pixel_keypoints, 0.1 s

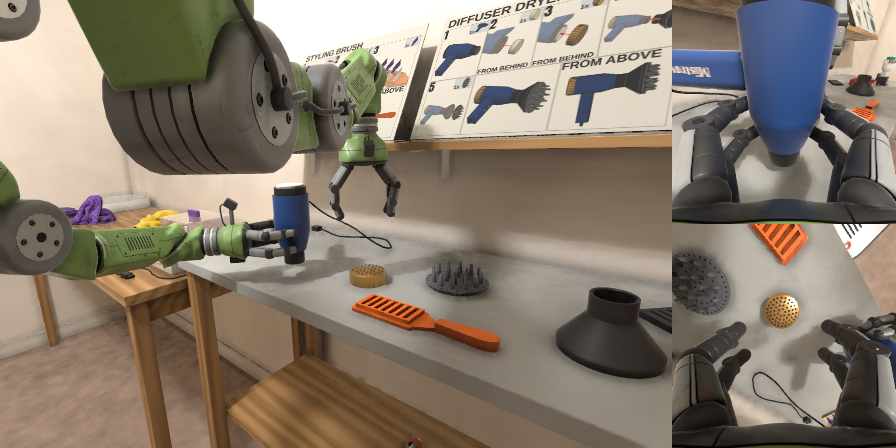R 56 -28 739, 4 97 22, -100 6 -8, 83, tips 18 -50 147, 18 50 147, -18 50 147, -18 -50 147. L -95 27 795, 99 -6 9, 11 22 -97, 68, tips 19 43 146, 18 -42 146, -18 -33 146, -18 35 146. Base. Camera 293, -4 -97 -22

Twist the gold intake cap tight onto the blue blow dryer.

R528399503554486515502493491t500500500i500500500m500500500r500500500 L399523500455523509455511491t500472494i501542487m501540485r501459484 B500500500
